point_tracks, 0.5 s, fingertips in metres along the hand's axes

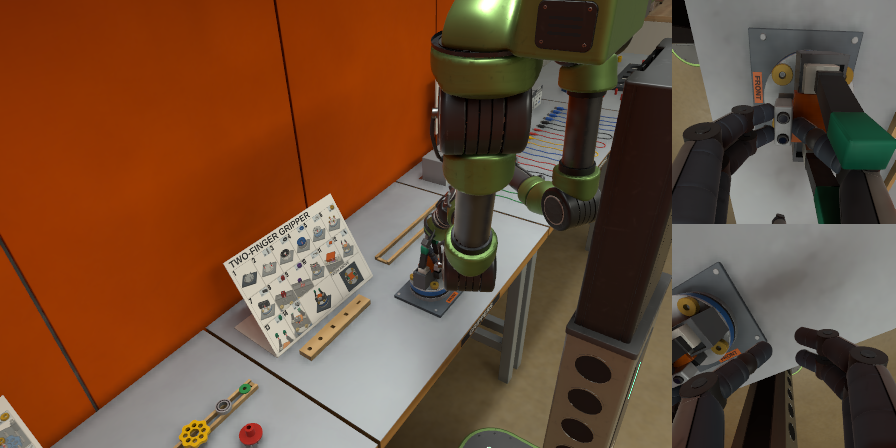R 393 22 1567, 10 82 56, 86 -35 37, 20, tips 0 -19 146, 12 18 146, -12 18 147. L 298 107 1496, 13 81 57, -73 -32 61, 13, tips 0 15 146, 12 -16 146, -12 -14 148. Base. Camera 1883, -10 -82 -56
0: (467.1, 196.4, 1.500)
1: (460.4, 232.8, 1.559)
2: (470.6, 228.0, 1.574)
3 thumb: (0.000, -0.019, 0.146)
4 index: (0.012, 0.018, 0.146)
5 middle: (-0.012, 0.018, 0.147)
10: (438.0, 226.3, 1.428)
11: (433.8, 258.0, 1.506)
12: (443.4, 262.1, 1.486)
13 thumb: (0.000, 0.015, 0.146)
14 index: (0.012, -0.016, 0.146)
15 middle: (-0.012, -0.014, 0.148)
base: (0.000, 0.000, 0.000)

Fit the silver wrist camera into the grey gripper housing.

0: (467.0, 196.4, 1.500)
1: (460.4, 232.7, 1.560)
2: (470.5, 228.0, 1.574)
3 thumb: (0.000, -0.020, 0.145)
5 middle: (-0.012, 0.018, 0.146)
10: (438.0, 226.2, 1.428)
11: (432.4, 257.4, 1.509)
12: (444.7, 262.6, 1.483)
13 thumb: (0.000, 0.020, 0.146)
14 index: (0.012, -0.019, 0.147)
15 middle: (-0.012, -0.019, 0.148)
